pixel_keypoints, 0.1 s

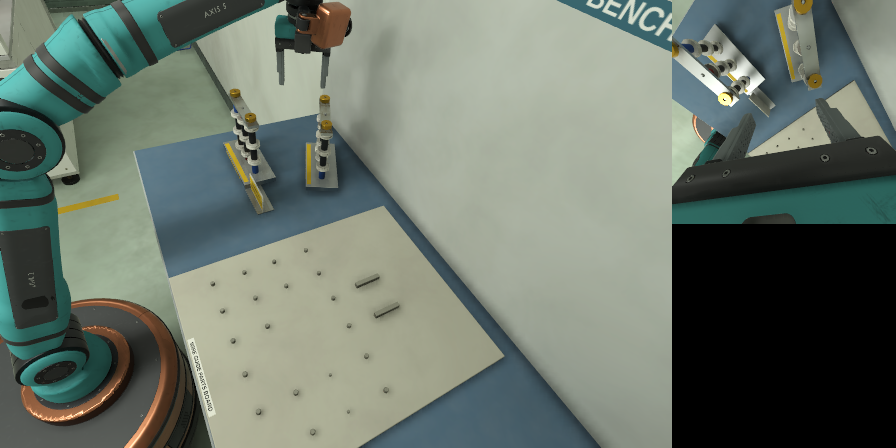R -74 -319 794, -10 65 75, 100 5 8, 80. Base. Camera 701, 10 -65 -75

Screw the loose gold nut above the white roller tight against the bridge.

R464192493440277494485283494 B500500500
